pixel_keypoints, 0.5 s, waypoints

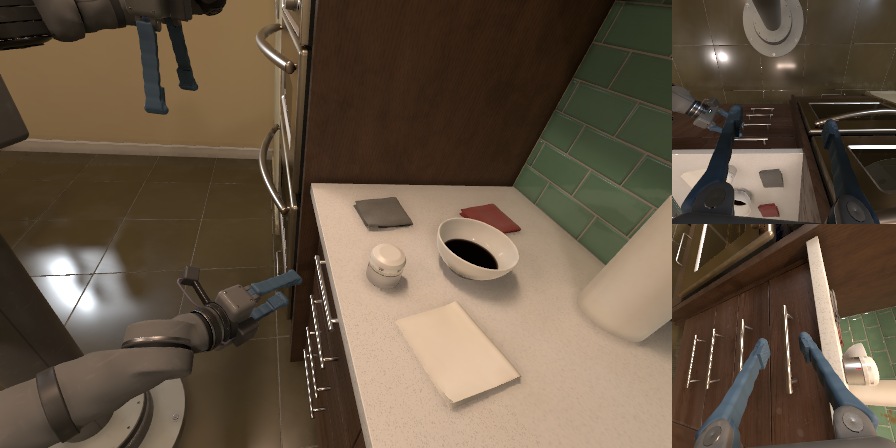R -99 129 610, 52 -14 84, 47 -78 -42, 47. L -286 -229 547, -13 78 61, -1 -61 79, 124. Camera 556, 13 -78 -61

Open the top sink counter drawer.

R446631609479613588493581580 L323184500353289500320324500
